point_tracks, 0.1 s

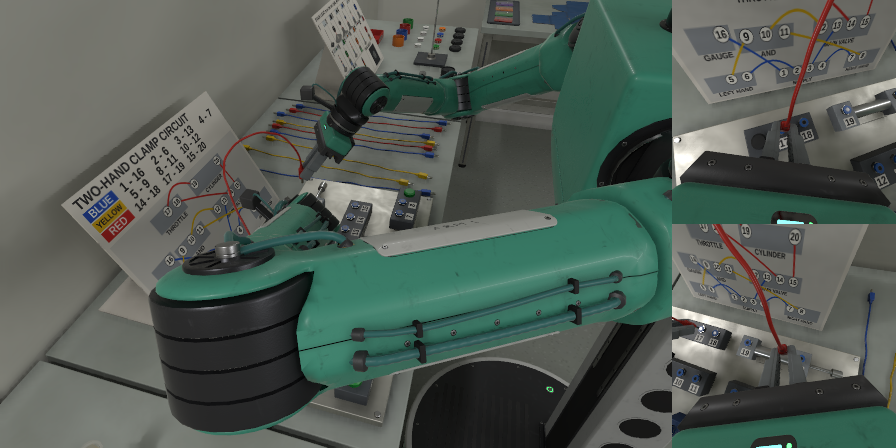R -63 -111 968, -57 68 46, -15 -64 76, 12. L -131 76 833, -44 36 82, 67 -48 57, 12. Base. Camera 684, -1 -76 -65
0: (338.0, 126.4, 0.913)
1: (306.0, 174.6, 0.956)
2: (304.5, 166.3, 0.980)
10: (285.9, 243.3, 0.734)
11: (269.4, 260.3, 0.842)
12: (256.2, 269.6, 0.824)
base: (0.000, 0.000, 0.000)

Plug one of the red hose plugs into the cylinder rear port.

0: (338.0, 126.4, 0.913)
1: (305.7, 173.0, 0.961)
2: (304.8, 167.8, 0.976)
10: (285.1, 244.5, 0.735)
11: (266.3, 263.1, 0.839)
12: (257.9, 268.9, 0.828)
